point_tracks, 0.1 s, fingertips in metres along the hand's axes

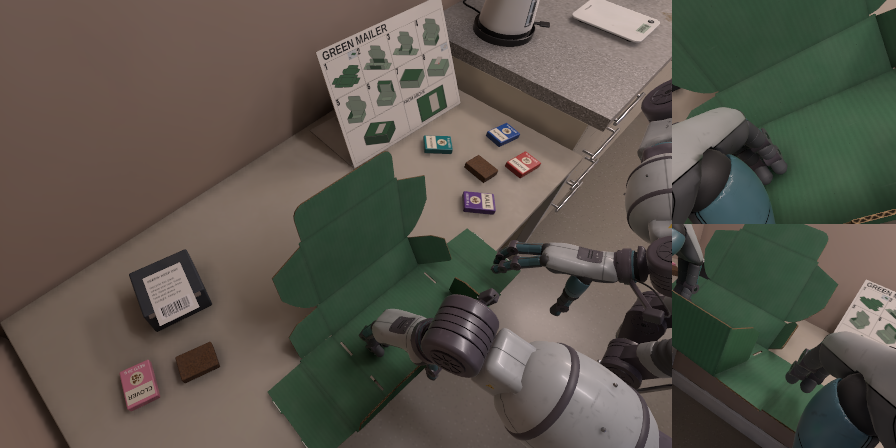R 400 132 897, -36 53 77, -79 -62 6, 119, tips 21 -16 151, 30 132 152, 6 133 153. L 130 247 803, 19 68 71, 78 33 -53, 84, tips 22 -4 153, 29 -109 154, 6 -109 155. Base. Camera 1628, 0 -59 -81
0: (571.9, 259.5, 0.804)
1: (554.1, 307.1, 0.893)
2: (499.9, 265.4, 0.901)
3 thumb: (0.021, -0.016, 0.151)
4 index: (0.030, 0.132, 0.152)
5 middle: (0.006, 0.133, 0.153)
10: (399.3, 322.2, 0.718)
11: (429.8, 370.1, 0.775)
12: (381.4, 342.2, 0.831)
13 thumb: (0.022, -0.004, 0.153)
14 index: (0.029, -0.109, 0.154)
15 middle: (0.006, -0.109, 0.155)
base: (0.000, 0.000, 0.000)

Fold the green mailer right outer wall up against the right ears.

0: (589.4, 278.0, 0.808)
1: (565.0, 317.0, 0.908)
2: (513.5, 280.4, 0.896)
3 thumb: (0.021, -0.028, 0.144)
4 index: (0.030, 0.143, 0.145)
5 middle: (0.006, 0.144, 0.146)
10: (396.8, 326.5, 0.739)
11: (430.8, 374.9, 0.787)
12: (383.8, 349.2, 0.848)
13 thumb: (0.022, -0.006, 0.154)
14 index: (0.030, -0.111, 0.155)
